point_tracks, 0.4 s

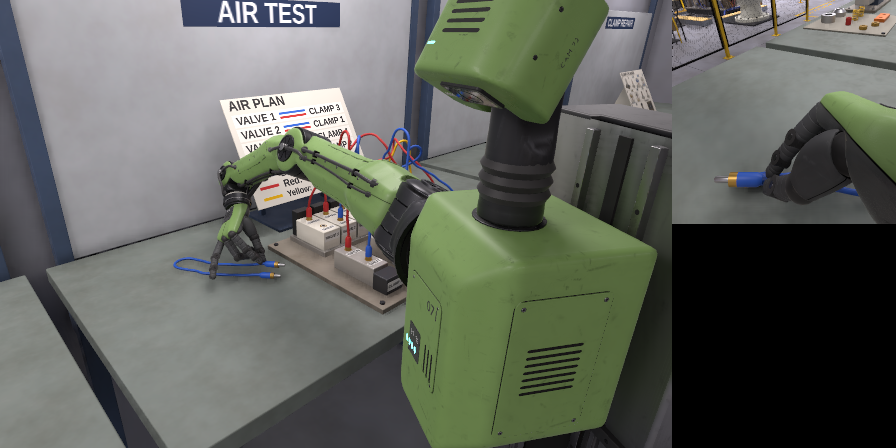R -178 82 1022, 53 85 5, -48 34 -81, 0, tips 19 35 126, 24 46 124, 6 33 91, -18 144 97. Base. Camera 1361, 0 -92 -39
0: (226.6, 214.1, 1.016)
1: (258.1, 257.9, 1.030)
2: (252.6, 261.5, 1.014)
3: (0.019, 0.035, 0.126)
4: (0.024, 0.046, 0.124)
5: (0.006, 0.033, 0.091)
6: (-0.018, 0.144, 0.097)
base: (0.000, 0.000, 0.000)

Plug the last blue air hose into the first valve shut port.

0: (223.1, 215.3, 1.007)
1: (256.5, 258.4, 1.020)
2: (251.0, 262.2, 1.004)
3: (0.020, 0.043, 0.123)
4: (0.021, 0.040, 0.121)
6: (-0.017, 0.144, 0.098)
